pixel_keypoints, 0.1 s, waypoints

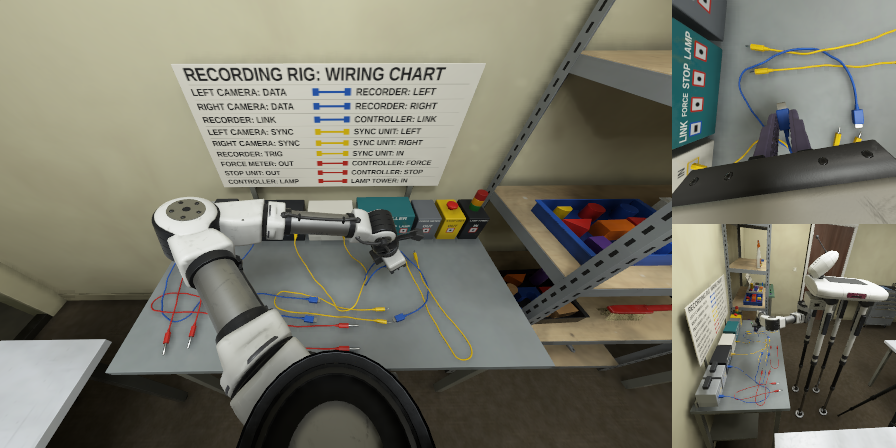R 168 119 681, 31 50 81, 39 71 -59, 16. Base. Head 0 46. Camera 673, 0 -70 -72

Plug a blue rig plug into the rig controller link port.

R539517552539535549544539568 B500501500 E501500
